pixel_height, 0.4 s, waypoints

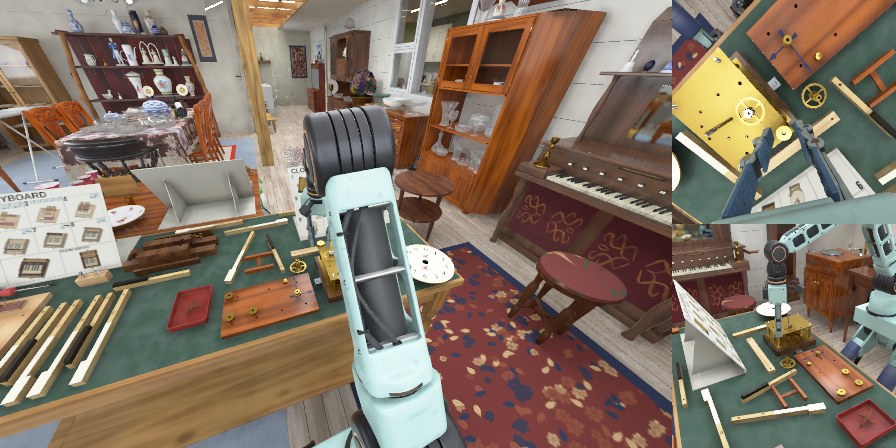R -52 486 586, 0 100 1, -99 0 13, 39. Base. Camera 603, 0 58 81, 100 0 0

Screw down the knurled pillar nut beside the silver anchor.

R320239118500484500500 B500500500
